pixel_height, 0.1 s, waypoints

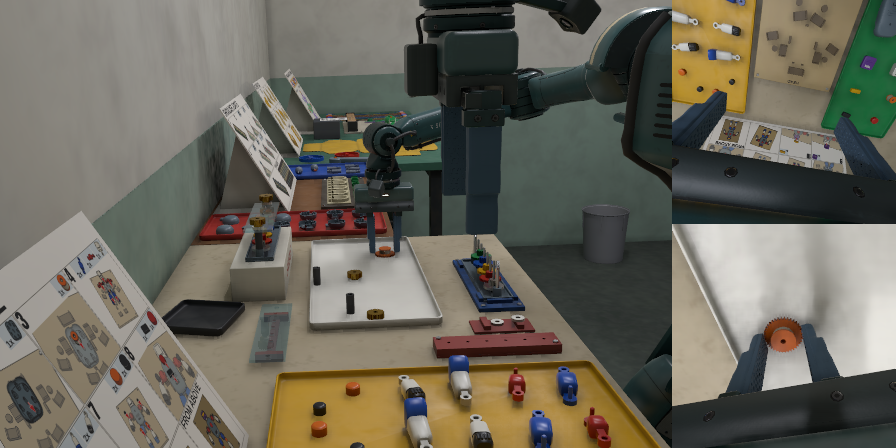R 79 406 1337, 0 100 0, -100 0 -2, 36. L 94 124 527, 0 100 0, -1 0 -100, 110. Base. Camera 429, -1 26 97, 100 4 0

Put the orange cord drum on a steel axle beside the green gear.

R383246020500500500500 B500500500
